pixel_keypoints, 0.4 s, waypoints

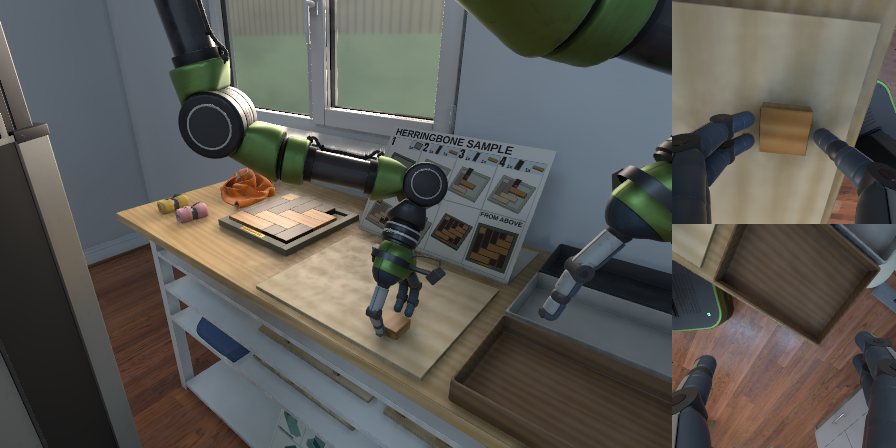R 299 88 419, 0 91 42, 100 2 -6, 126, tips 0 -75 146, 12 74 147, -12 74 147. L 101 166 726, 3 90 44, -65 35 -67, 55, tips 0 37 145, 12 -36 146, -12 -35 146. Base. Camera 1269, -1 -91 -42

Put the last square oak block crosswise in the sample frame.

R826463500 L557554502544654505565625500t500498500i500502500m500502500 B500500500
